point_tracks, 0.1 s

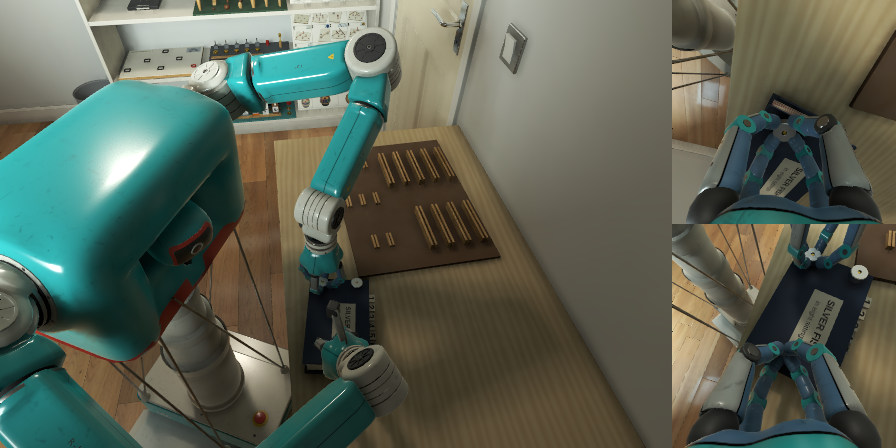R -6 224 764, -27 8 96, 86 46 20, 5, tips 0 -9 124, 9 0 123, 0 9 123, -9 0 123. L -29 121 881, -1 67 74, 32 -70 64, 16, tips 0 15 123, 14 0 122, 0 -15 122, -15 0 122. Base. Camera 1549, 0 -67 -74
0: (352.1, 362.4, 0.648)
1: (325.8, 344.0, 0.761)
2: (337.8, 349.6, 0.766)
3: (0.000, -0.009, 0.124)
4: (0.009, 0.000, 0.123)
5: (0.000, 0.009, 0.123)
6: (-0.009, 0.000, 0.123)
10: (320.1, 244.3, 0.792)
11: (324.1, 274.1, 0.893)
12: (318.2, 287.7, 0.870)
13: (0.000, 0.015, 0.123)
14: (0.014, 0.000, 0.122)
15: (0.000, -0.015, 0.122)
16: (-0.015, 0.000, 0.122)
base: (0.000, 0.000, 0.000)

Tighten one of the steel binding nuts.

0: (352.2, 362.5, 0.648)
1: (326.0, 344.2, 0.761)
2: (337.6, 349.6, 0.766)
10: (320.1, 244.6, 0.793)
11: (323.0, 277.3, 0.888)
12: (319.4, 284.8, 0.875)
13: (0.000, 0.005, 0.117)
14: (-0.001, 0.000, 0.115)
15: (0.000, 0.000, 0.115)
16: (-0.002, -0.001, 0.115)
